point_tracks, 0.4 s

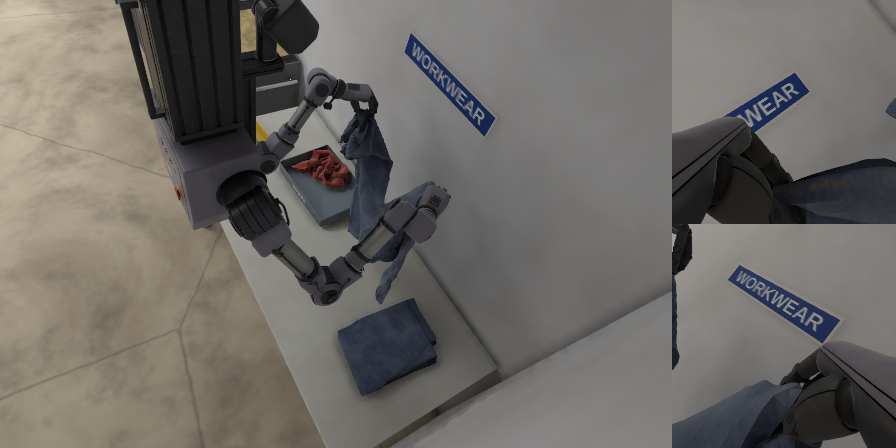R 297 -78 1348, 14 6 99, 47 -88 -1, 0, tips 22 61 116, 24 82 129, 5 47 126, -13 68 122, -33 69 110. L 124 -386 1477, 45 52 73, -89 24 38, 2, tips 14 -32 124, 21 -49 125, 5 -50 127, -11 -46 121, -28 -48 109. Base. Camera 2415, 16 -56 -81
0: (430.0, 193.9, 1.229)
1: (425.5, 201.6, 1.348)
2: (428.4, 196.1, 1.348)
3: (0.022, 0.061, 0.116)
4: (0.024, 0.082, 0.129)
5: (0.005, 0.047, 0.126)
6: (-0.013, 0.068, 0.122)
7: (-0.033, 0.069, 0.110)
10: (356.0, 88.3, 1.390)
11: (367.2, 114.9, 1.481)
12: (373.0, 112.7, 1.473)
13: (0.014, -0.032, 0.124)
14: (0.021, -0.049, 0.125)
15: (0.005, -0.050, 0.127)
16: (-0.011, -0.046, 0.121)
17: (-0.028, -0.048, 0.109)
base: (0.000, 0.000, 0.000)

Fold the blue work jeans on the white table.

0: (412.6, 204.7, 1.239)
1: (409.1, 213.1, 1.357)
2: (412.1, 207.8, 1.358)
3: (0.020, 0.071, 0.109)
4: (0.024, 0.080, 0.129)
5: (0.005, 0.036, 0.119)
7: (-0.032, 0.069, 0.110)
10: (341.8, 98.9, 1.401)
11: (352.1, 125.2, 1.494)
12: (357.4, 123.6, 1.487)
13: (0.019, -0.071, 0.106)
14: (0.019, -0.028, 0.115)
15: (0.005, -0.036, 0.119)
16: (-0.011, -0.042, 0.119)
17: (-0.028, -0.049, 0.109)
